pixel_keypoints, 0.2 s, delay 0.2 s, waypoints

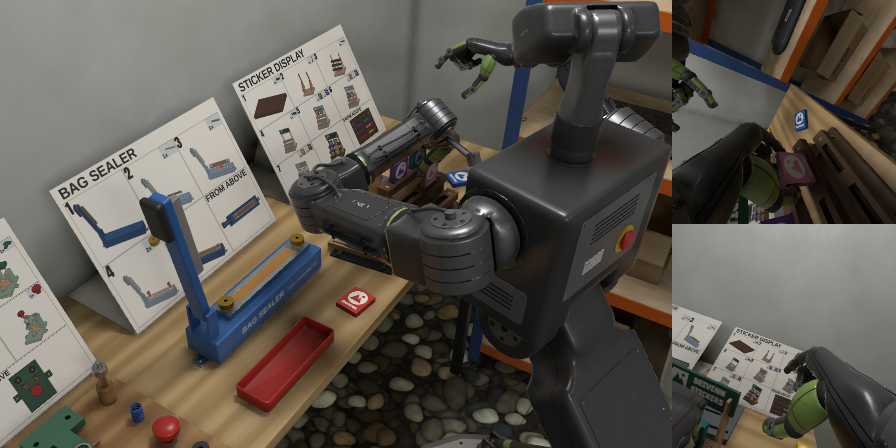R 256 -319 1547, -65 61 46, -65 -75 7, 48, tips 15 3 125, 15 90 125, 6 44 74, -10 40 66, -21 39 59. L 205 -127 1542, -30 56 77, -64 48 -60, 30, tips 15 -15 124, 15 -75 125, 6 -45 63, -10 -43 56, -22 -42 51. Base. Camera 946, 0 -80 -60

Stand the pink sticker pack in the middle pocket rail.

R656222500626299500605264500t500501500i500500500m500499499r500501499l500500500 L616358500588417503597406497t501484498i502515497m500500500r499501500l500500500 B501500500
